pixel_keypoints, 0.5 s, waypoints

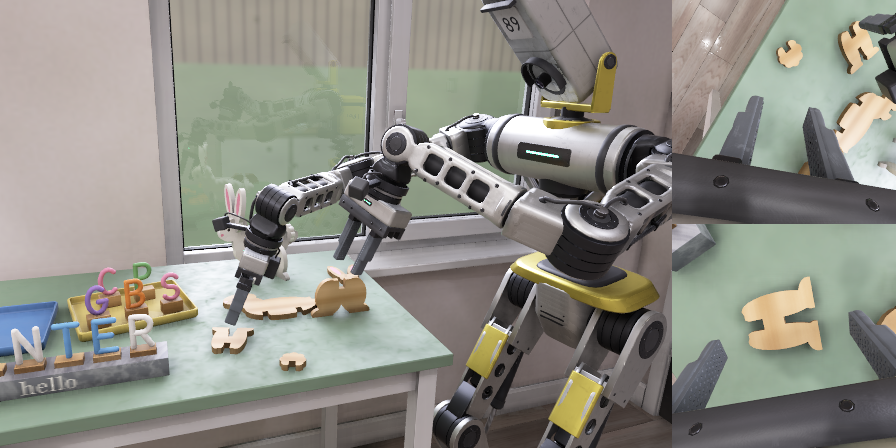R -186 151 1000, -39 89 24, -3 -27 96, 105. L 23 60 879, -41 87 29, -61 -49 62, 36. Base. Camera 1267, 2 -96 -28

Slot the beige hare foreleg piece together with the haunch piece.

R420543492390648494402604494 L544457501 B500500500
